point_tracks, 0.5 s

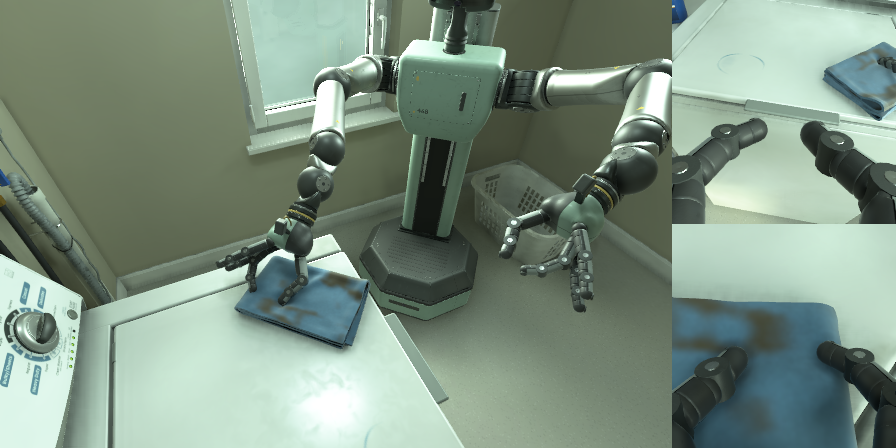R -133 130 742, -39 90 -18, -92 -36 15, 46, tips 0 -34 145, 23 103 129, 0 30 147, -23 102 130. L 291 55 599, -79 61 -8, -50 -57 65, 22, tips 0 20 145, 23 -103 129, 0 -19 147, -23 -101 131. Camera 1537, -3 -74 -67
0: (292.3, 233.5, 0.763)
1: (282.6, 295.8, 0.737)
2: (252.5, 282.7, 0.747)
3: (0.000, -0.034, 0.145)
4: (0.023, 0.103, 0.129)
5: (0.000, 0.030, 0.147)
6: (-0.023, 0.102, 0.130)
10: (574.8, 212.2, 0.608)
11: (508.0, 249.9, 0.612)
12: (529.5, 266.5, 0.585)
13: (0.000, 0.020, 0.145)
14: (0.023, -0.103, 0.129)
15: (0.000, -0.019, 0.147)
16: (-0.023, -0.101, 0.131)

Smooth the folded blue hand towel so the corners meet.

0: (288.9, 234.8, 0.767)
1: (275.0, 295.1, 0.744)
2: (252.3, 284.8, 0.751)
3: (0.000, -0.026, 0.144)
4: (0.023, 0.103, 0.128)
6: (-0.023, 0.103, 0.129)
10: (574.0, 212.4, 0.608)
11: (507.2, 250.1, 0.613)
12: (528.8, 266.8, 0.585)
13: (0.000, 0.021, 0.145)
14: (0.023, -0.102, 0.128)
16: (-0.023, -0.104, 0.128)
